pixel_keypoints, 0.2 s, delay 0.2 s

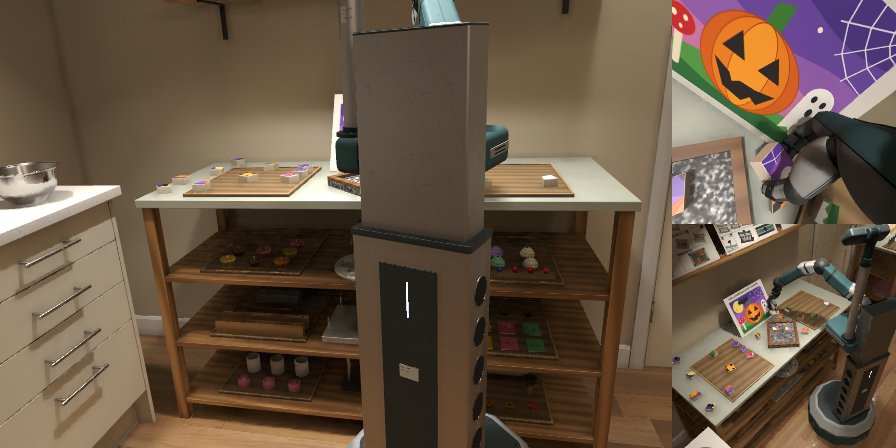R 253 -263 1766, -14 99 -7, 29 11 95, 40, tips 15 19 124, 21 73 126, 4 73 125. Base. Camera 402, -6 -95 -31

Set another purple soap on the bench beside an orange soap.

R541340504533386502536394493t500508499i501496499m500498499 B500500500
